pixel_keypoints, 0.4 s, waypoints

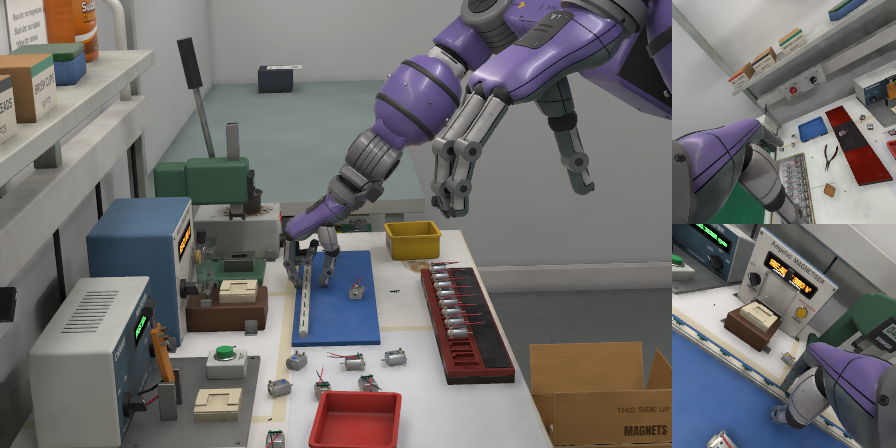R -41 89 1635, 3 96 29, -100 3 0, 13, tips 15 28 125, 15 66 126, 7 44 74, -10 40 66. L 138 -28 790, 2 96 28, 95 -11 30, 96, tips 15 12 123, 21 -106 124, 4 -106 125, -13 -107 122. Base. Camera 570, -3 -96 -28

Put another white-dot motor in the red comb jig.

R480474500495581500472582500t500500500i500499500m500499500r500500500 L681210500 B500500500
